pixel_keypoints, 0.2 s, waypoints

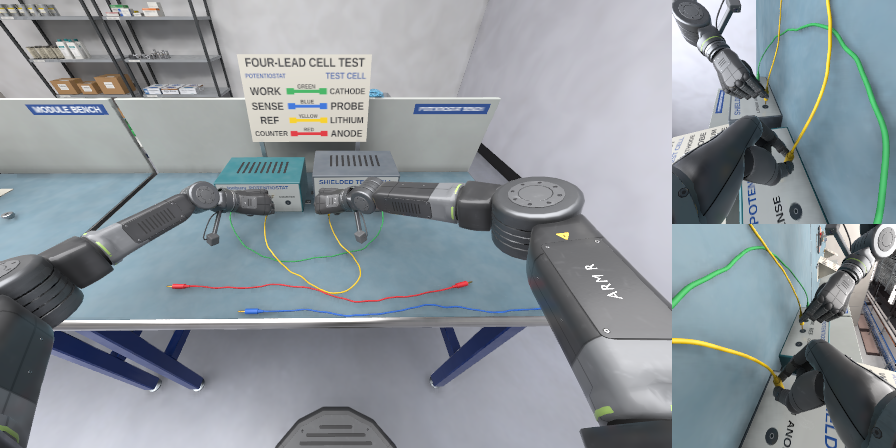R -25 -45 736, -1 4 100, -100 1 -1, 1, tips 15 34 124, 16 57 125, 7 45 63, -10 43 55, -22 42 50. L -226 -43 733, -1 3 100, -100 1 -1, 0, tips 13 -37 125, 16 -59 126, 6 -45 63, -10 -43 56, -22 -42 51. Base. Head 0 40. Camera 521, 0 -73 -68

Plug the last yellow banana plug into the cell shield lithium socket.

R491471499494478499490478499t501509498i501491497m500500500r500500500l501499501 L418473500429479500433479500t501488496i502514496r499500500l501501500 B500500500 E502500
